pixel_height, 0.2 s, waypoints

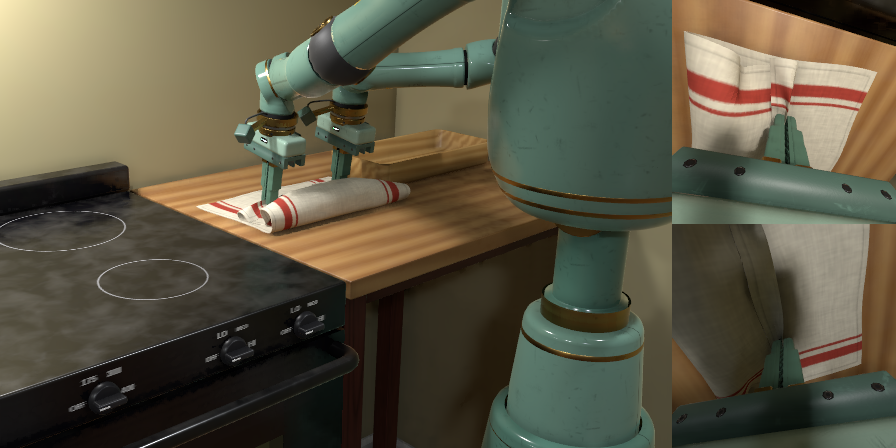R 16 441 1588, -9 99 10, -66 -14 74, 2. L -105 440 1477, -10 99 10, -67 -14 73, 2. Base. Camera 472, 1 31 95, 100 -2 0

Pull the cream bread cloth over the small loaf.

R338184024500500500498 L269199025500500500498
